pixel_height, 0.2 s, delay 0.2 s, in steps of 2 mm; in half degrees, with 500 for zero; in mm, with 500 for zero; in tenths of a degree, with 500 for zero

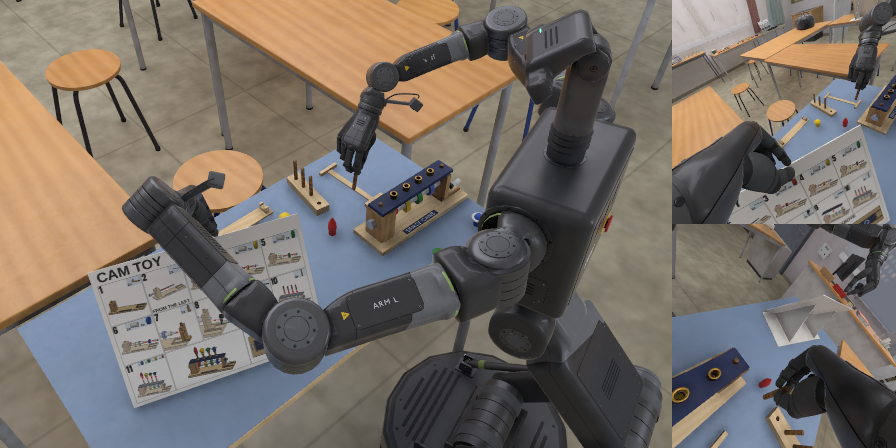R 51 956 1127, -7 100 -1, -50 -5 -87, 3, tips 15 38 124, 20 57 125, 3 56 125, -10 40 66, -22 40 60. L -240 824 797, 33 94 10, 29 0 -96, 0, tips 15 -38 125, 16 -55 126, 6 -43 74, -10 -40 66, -21 -39 59. Base. Camera 1878, 0 72 70, 100 0 0

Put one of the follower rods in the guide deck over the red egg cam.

R392157487498482506497t499503499i500500500m501498499r500500500l500500500 L211226527t500500500i501500500m500500500r500501499l500500500
